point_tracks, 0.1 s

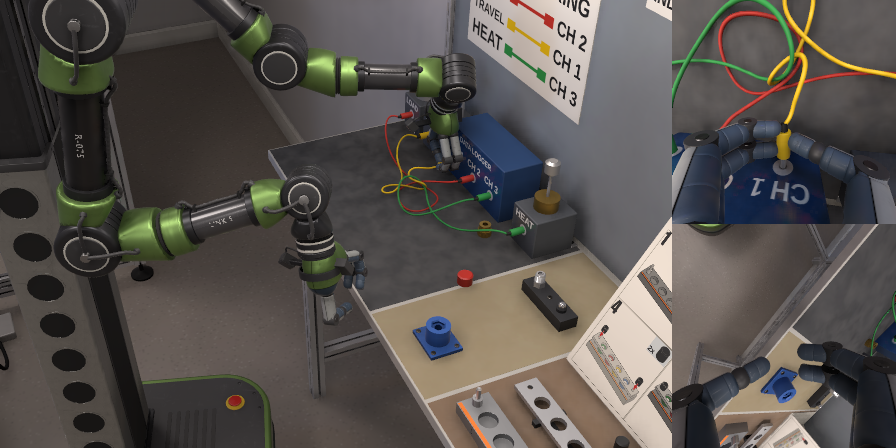R 28 125 1357, 41 51 76, 27 -86 43, 26, tips 0 -22 130, 12 21 130, -12 21 130. L 230 -122 1731, 6 87 49, -29 -45 84, 7, tips 0 12 129, 12 -11 130, -12 -12 130. Base. Camera 989, -2 -80 -60
0: (322.0, 263.7, 1.266)
1: (348.1, 309.4, 1.347)
2: (355.2, 284.8, 1.367)
3: (0.000, -0.022, 0.130)
4: (0.012, 0.021, 0.130)
5: (-0.012, 0.021, 0.130)
10: (441.6, 114.6, 1.672)
11: (439.1, 164.2, 1.742)
12: (444.1, 169.1, 1.720)
13: (0.000, 0.012, 0.129)
14: (0.012, -0.011, 0.130)
15: (-0.012, -0.012, 0.130)
base: (0.000, 0.000, 0.000)

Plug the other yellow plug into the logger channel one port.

0: (322.3, 263.7, 1.266)
1: (348.4, 309.5, 1.347)
2: (355.5, 284.8, 1.367)
3: (0.000, -0.023, 0.129)
10: (447.9, 112.7, 1.676)
11: (445.8, 162.9, 1.743)
12: (449.6, 166.5, 1.726)
13: (0.000, 0.000, 0.121)
14: (0.012, 0.000, 0.123)
15: (-0.012, -0.001, 0.124)
